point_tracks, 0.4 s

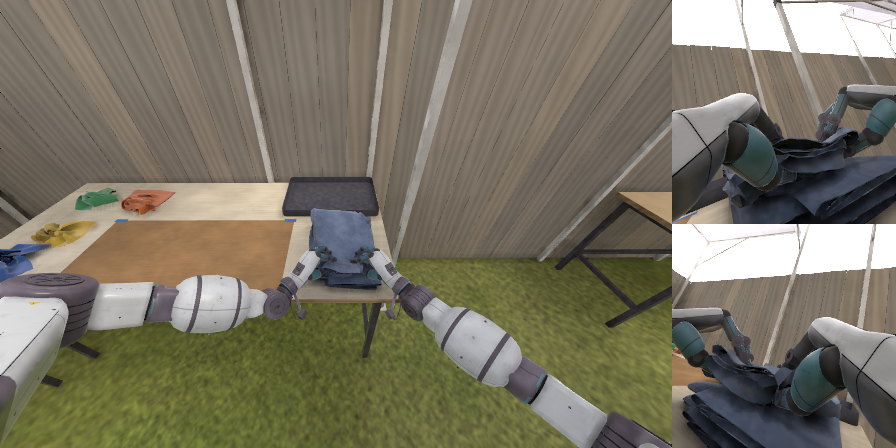R 76 136 832, -65 -1 76, -19 -97 -17, 7, tips 20 36 154, 33 60 154, 6 65 156. L -19 134 831, 64 -2 77, -18 97 17, 7, tips 21 -36 155, 31 -63 155, 5 -65 157. Base. Head 0 42. Camera 1550, 0 -74 -67
0: (381.5, 264.4, 0.740)
1: (356.1, 263.0, 0.834)
2: (354.8, 256.2, 0.829)
3: (0.020, 0.036, 0.154)
4: (0.033, 0.060, 0.154)
5: (0.006, 0.065, 0.156)
10: (306.0, 264.4, 0.738)
11: (329.1, 262.6, 0.833)
12: (330.4, 255.7, 0.829)
13: (0.021, -0.036, 0.155)
14: (0.031, -0.063, 0.155)
15: (0.005, -0.065, 0.157)
base: (0.000, 0.000, 0.000)
head: (-0.001, 0.732)

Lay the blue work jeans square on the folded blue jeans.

0: (383.0, 265.9, 0.739)
1: (356.4, 263.4, 0.829)
2: (355.3, 258.5, 0.825)
3: (0.024, 0.070, 0.143)
4: (0.029, 0.043, 0.146)
5: (0.007, 0.054, 0.150)
10: (306.7, 269.0, 0.728)
11: (329.5, 264.3, 0.825)
12: (330.3, 259.2, 0.821)
13: (0.024, -0.070, 0.143)
14: (0.029, -0.044, 0.147)
15: (0.007, -0.052, 0.150)
head: (-0.001, 0.731)
